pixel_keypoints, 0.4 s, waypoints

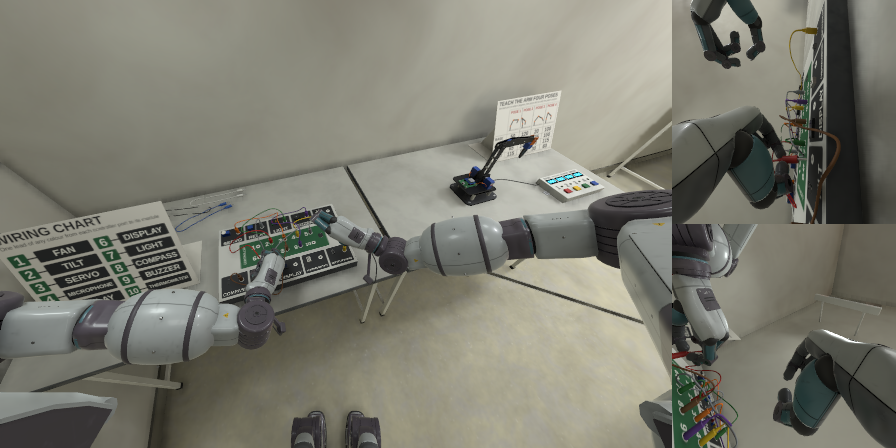R -55 -7 700, -68 -29 67, -53 -43 -73, 6, tips 24 39 133, 26 77 135, 9 54 93. L -248 124 738, -59 -11 80, -50 83 -25, 0, tips 24 -44 134, 27 -70 136, 9 -56 78. Base. Head 0 51. Camera 739, 0 -63 -78

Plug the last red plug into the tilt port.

R509514502485499507478492497t501500500i500500500m500500500 L438571503423558504426550503t501495498i501505497m500501501 B500500500 E500499
